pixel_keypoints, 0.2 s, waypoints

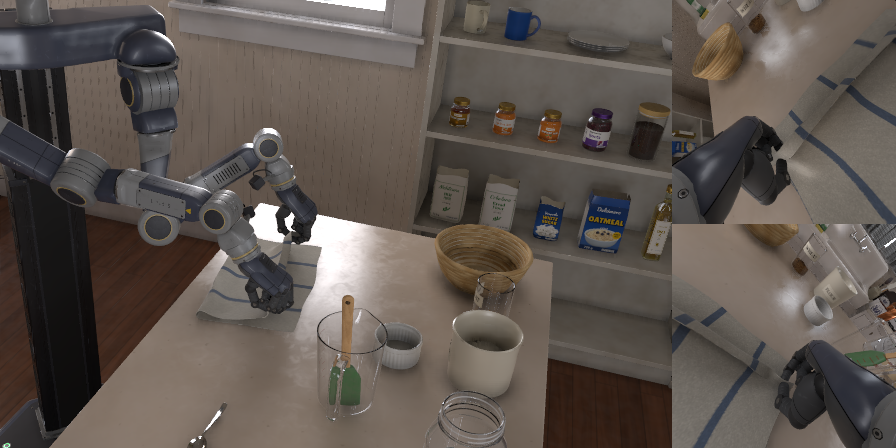R -133 179 1489, -15 89 43, 97 21 -9, 0, tips 17 38 106, 19 50 108, 6 45 62, -10 43 56, -22 42 51. L -106 40 1743, -25 80 55, -91 -39 15, 0, tips 14 -39 105, 20 -50 107, 7 -45 63, -10 -43 56, -22 -42 51. Camera 904, 7 -87 -48

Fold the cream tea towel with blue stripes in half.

R440554500t501504497i500501496m500501504r500498504l501498503 Lt504499499i500498496m500502504r500502504l500500502
